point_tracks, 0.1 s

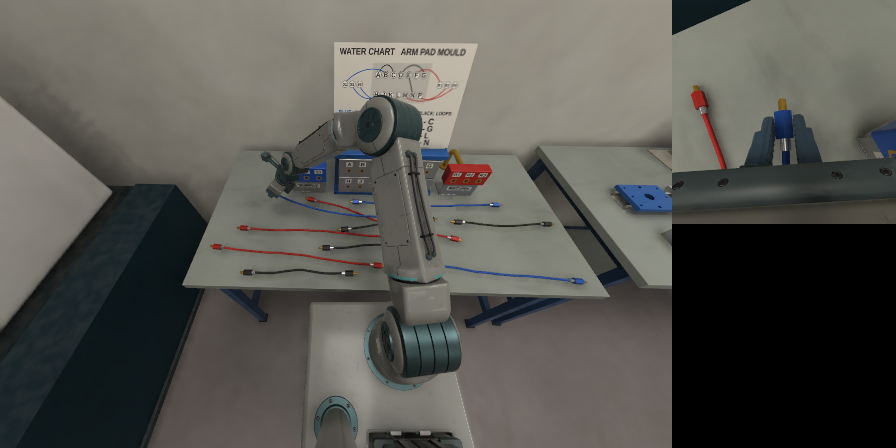R -242 -122 864, -53 29 79, 38 -75 53, 19. Base. Head 0 55. Camera 1537, 0 -57 -82
0: (283.0, 177.3, 0.768)
1: (269.4, 195.0, 0.853)
2: (274.8, 188.1, 0.874)
base: (0.000, 0.000, 0.000)
head: (-0.001, 0.961)

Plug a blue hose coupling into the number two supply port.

0: (283.5, 178.7, 0.760)
1: (272.4, 192.6, 0.856)
2: (275.8, 189.3, 0.866)
head: (-0.001, 0.960)
